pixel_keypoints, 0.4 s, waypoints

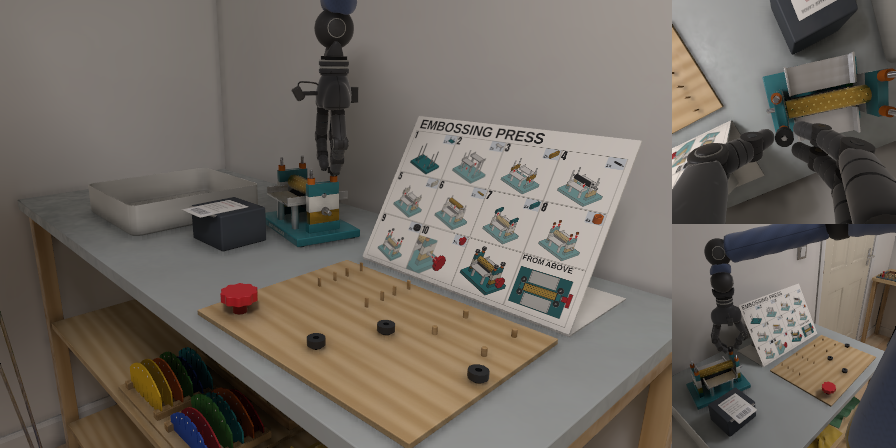R -6 -129 1175, -1 96 29, -22 -29 93, 23, tips 0 -24 176, 15 21 178, -15 21 178. Base. Camera 389, 0 -96 -29

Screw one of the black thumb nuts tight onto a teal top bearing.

R497319500507408507487405495t500500500i500501500m500500500 B500500500
